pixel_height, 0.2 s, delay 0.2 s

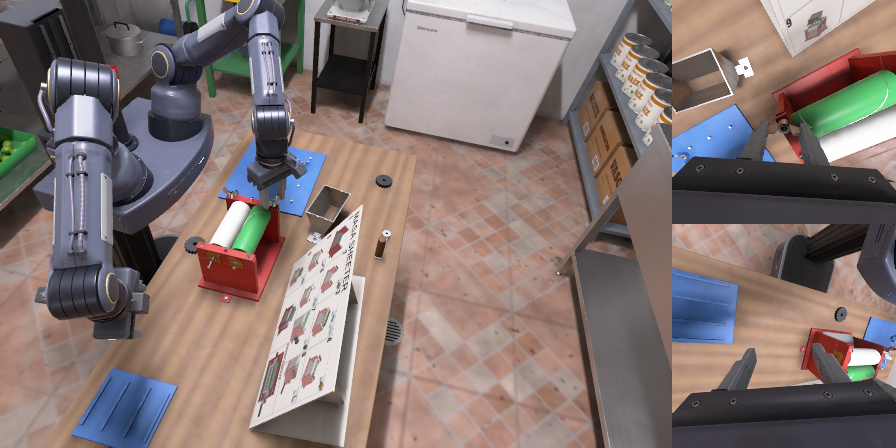R -306 728 427, -3 91 42, -7 -42 90, 72. L -93 770 783, 0 100 0, -72 0 -69, 39. Base. Camera 933, 6 73 68, 100 -8 0

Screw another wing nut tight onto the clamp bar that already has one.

R136309205 L273198162500499500515
